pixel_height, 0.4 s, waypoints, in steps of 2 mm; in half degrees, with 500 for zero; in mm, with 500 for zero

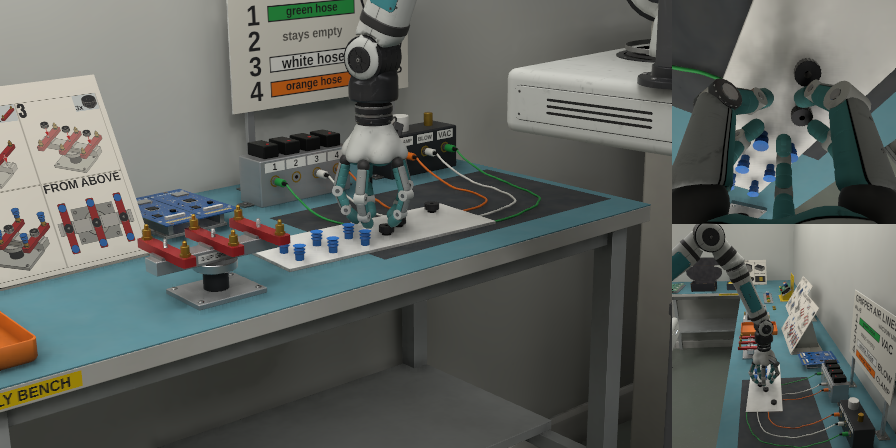R 50 483 1724, 0 100 0, 21 0 -98, 48, tips 0 -30 147, 29 -10 147, 21 28 146, -18 25 146, -29 -9 147. Camera 1399, -1 28 96, 100 3 0

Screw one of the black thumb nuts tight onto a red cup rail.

R382215458500500500488t500505500i495502500m495493500r503496500l505501500
